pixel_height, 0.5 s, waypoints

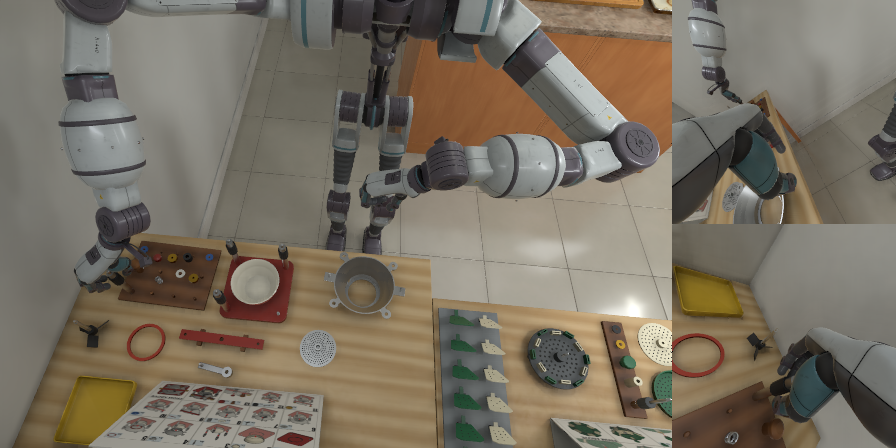R -550 990 398, -9 98 15, -85 1 -52, 36, tips 22 30 153, 33 86 154, 9 86 154. L 143 887 570, -2 100 3, 99 2 -12, 23, tips 21 -28 153, 22 -88 154, 9 -54 93. Base. Camera 1113, 3 87 50, 100 -3 0

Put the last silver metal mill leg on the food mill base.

R113276122500500499486t500507500i500493500m500490500 L378204225500500500501t500500500i500500500m500500500 B500500500
